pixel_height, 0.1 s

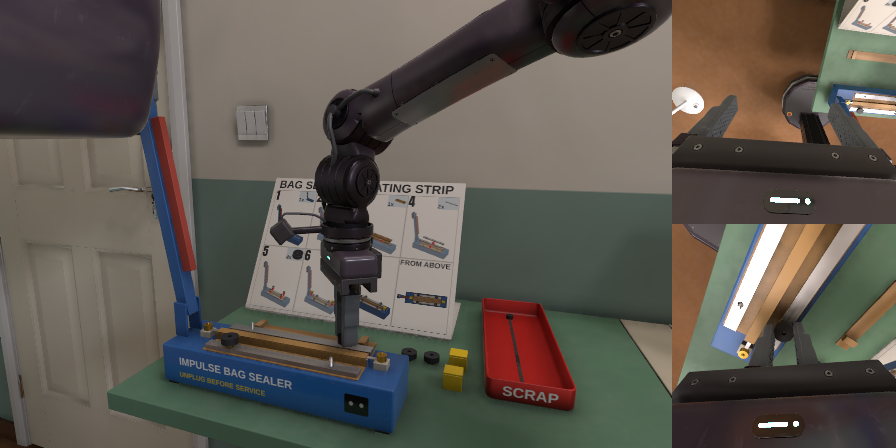R 14 254 548, -1 100 -1, -27 1 96, 22. L -387 -60 803, 0 100 0, 94 0 -34, 110. Base. Camera 341, 0 18 98, 100 0 0

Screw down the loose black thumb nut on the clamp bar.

R345330088500501500511 L124110402500500500500 B500500500
